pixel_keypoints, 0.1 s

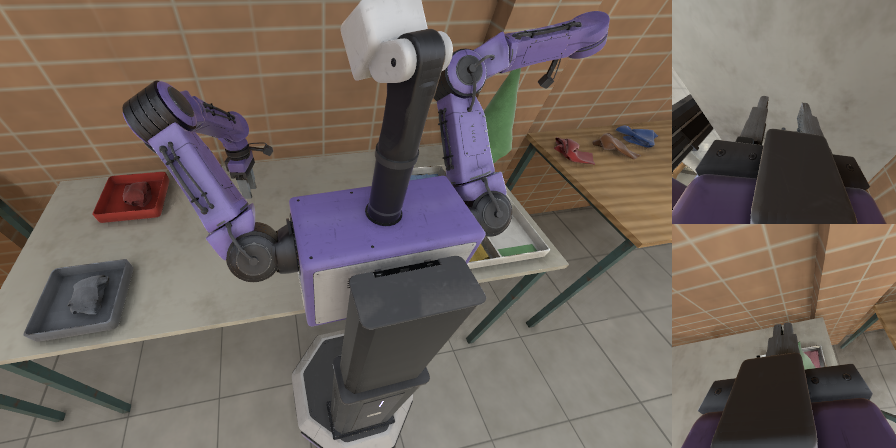R 529 -486 898, -17 -29 94, 98 -10 15, 2. L -281 -110 1007, 6 76 65, 6 -65 76, 44. Base. Camera 1667, 3 -65 -76

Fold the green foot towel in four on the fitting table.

R712231520673245513676245513 L404399500 B500500500
